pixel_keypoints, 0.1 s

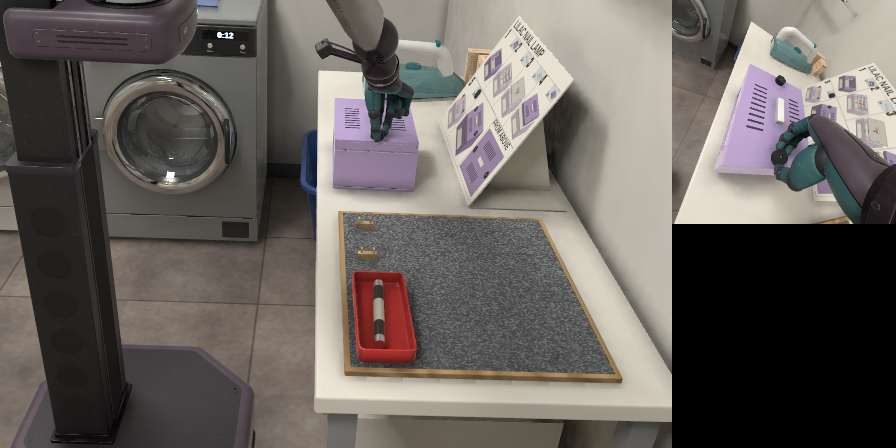R 81 -177 1433, -5 87 49, 36 -44 82, 18, tips 11 30 124, 24 64 124, 6 62 124, -10 41 57, -21 41 52. Base. Camera 685, 5 -86 -50

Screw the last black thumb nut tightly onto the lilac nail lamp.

R545269499535361507545357493t506513496i499496499m500496499r499501499l500500500
